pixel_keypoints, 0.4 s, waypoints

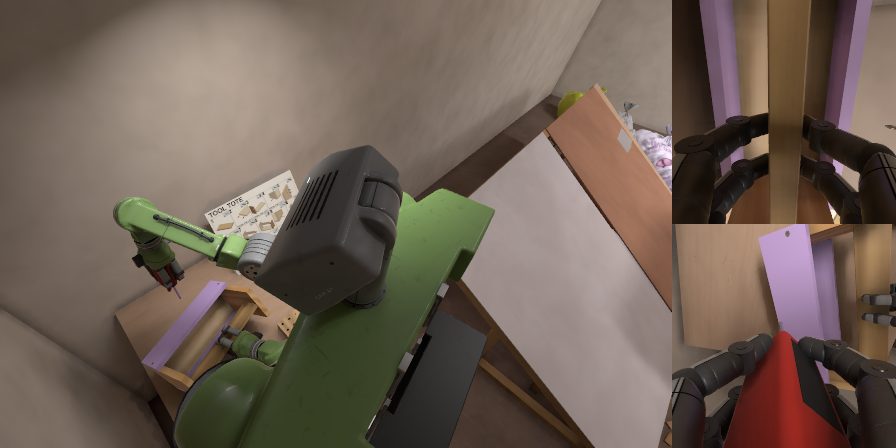R -486 153 913, -8 70 71, 82 45 -35, 17, tips 22 -15 144, 18 18 146, -18 15 145, -18 -17 145. L -357 372 1012, -83 2 56, -38 -75 -54, 11, tips 18 13 145, 18 -14 145, -18 -13 146, -18 13 145. Base. Camera 1158, 3 -68 -74

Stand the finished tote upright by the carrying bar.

R361480615367516605370521611t496532480i500450464m500455466r500547465 L396656458379657486384663476t500466479i499546464m499548460r499453463
